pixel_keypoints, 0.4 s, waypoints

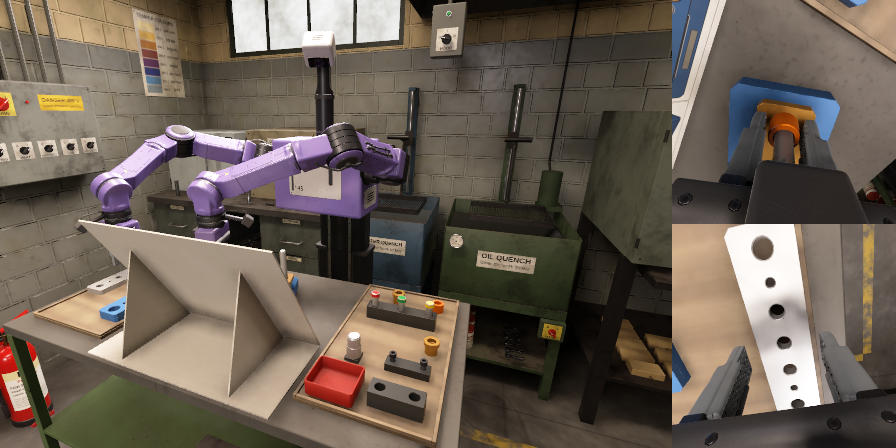R -590 108 989, 1 95 31, -92 -11 37, 66. L -305 119 899, 0 95 31, 8 -31 95, 35. Base. Camera 453, -1 -95 -30

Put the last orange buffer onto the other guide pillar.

R284495500303559500282552500 L376455469 B500500500
